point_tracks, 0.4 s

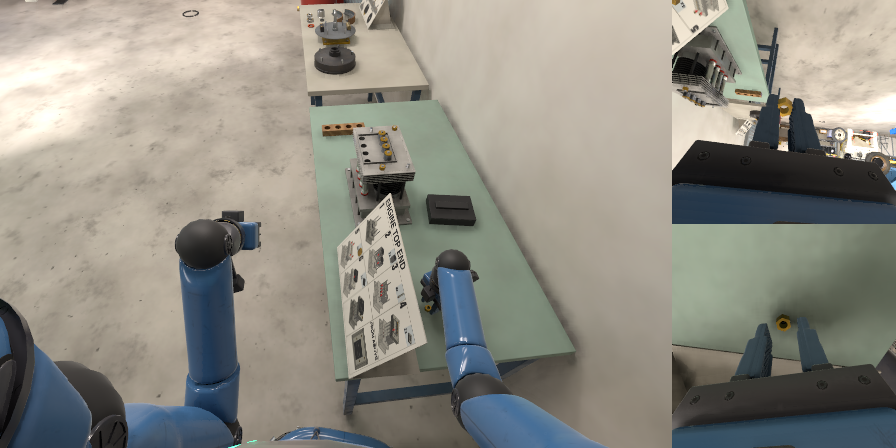R 278 235 940, 0 62 79, 41 72 -56, 32. L -193 14 701, 2 -7 100, -100 -2 2, 16. Base. Camera 924, 0 -62 -79
0: (440.3, 284.0, 0.846)
1: (424.6, 295.6, 0.955)
2: (434.8, 310.7, 0.926)
10: (227.8, 235.3, 0.581)
11: (238.8, 229.1, 0.701)
12: (255.2, 229.4, 0.700)
base: (0.000, 0.000, 0.000)

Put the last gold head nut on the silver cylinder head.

0: (438.0, 288.1, 0.864)
1: (422.9, 298.9, 0.973)
2: (432.9, 313.9, 0.944)
10: (227.8, 235.3, 0.581)
11: (242.5, 229.1, 0.701)
12: (251.6, 229.3, 0.700)
